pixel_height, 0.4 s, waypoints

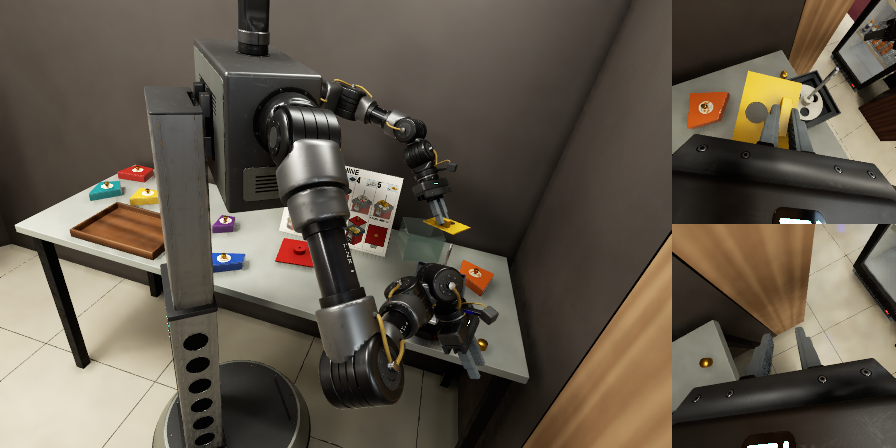R 383 649 542, 53 78 -33, -53 0 -85, 32. L 389 549 984, 41 71 -58, -81 -1 -58, 13. Base. Camera 841, 7 52 85, 99 -13 0

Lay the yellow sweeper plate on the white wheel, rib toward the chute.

R475365191 L450225343504445511487
